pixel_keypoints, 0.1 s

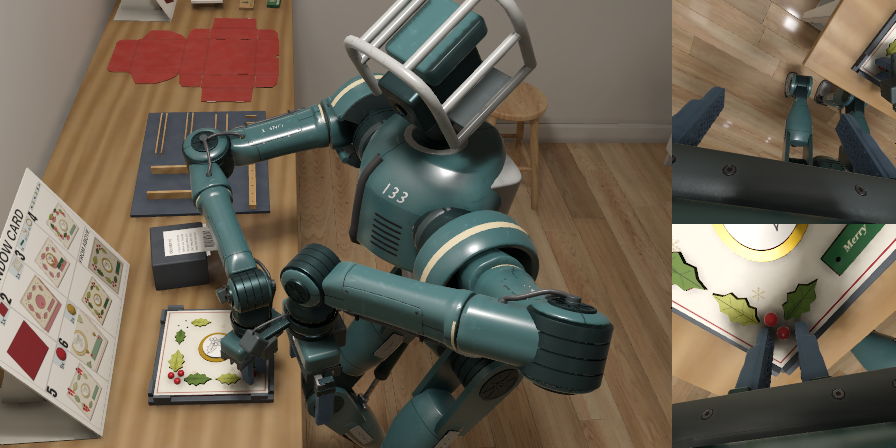R -147 265 1298, -3 76 65, 60 -50 62, 23. L -37 220 1010, -4 76 65, -33 -62 71, 110. Base. Camera 1084, 4 -76 -65

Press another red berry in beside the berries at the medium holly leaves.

R415651499409730498427705501 L474647500 B500500500
